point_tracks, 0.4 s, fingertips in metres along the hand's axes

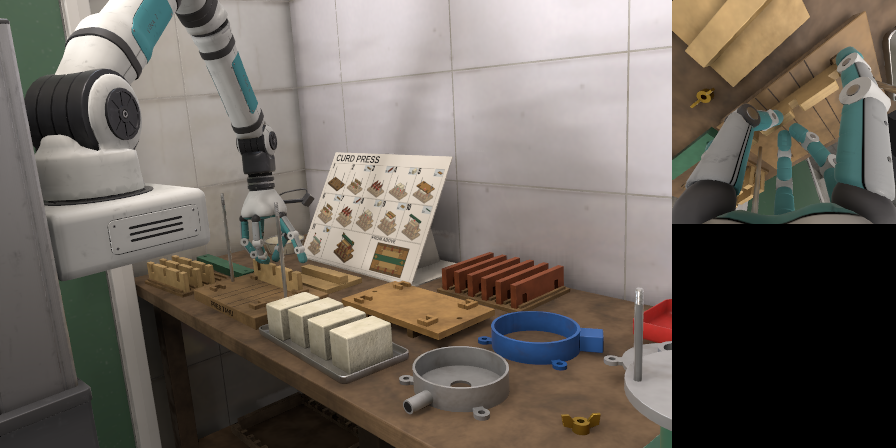R -147 73 1327, 9 99 10, -79 14 -59, 14, tips 0 -15 146, 89 -29 145, 9 12 145, -8 12 145, -94 -30 144. Base. Camera 423, -9 -97 -21
0: (262.2, 201.8, 1.315)
1: (274.4, 254.8, 1.337)
2: (261.3, 257.3, 1.317)
3 thumb: (0.000, -0.015, 0.146)
4 index: (0.089, -0.029, 0.145)
5 middle: (0.009, 0.012, 0.145)
6 ring: (-0.008, 0.012, 0.145)
7 little: (-0.094, -0.030, 0.144)
base: (0.000, 0.000, 0.000)

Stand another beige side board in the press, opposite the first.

0: (257.5, 189.8, 1.362)
1: (268.2, 241.4, 1.386)
2: (254.1, 243.5, 1.363)
3 thumb: (0.000, -0.017, 0.146)
4 index: (0.108, -0.035, 0.134)
5 middle: (0.010, 0.013, 0.146)
6 ring: (-0.009, 0.013, 0.146)
7 little: (-0.109, -0.036, 0.132)
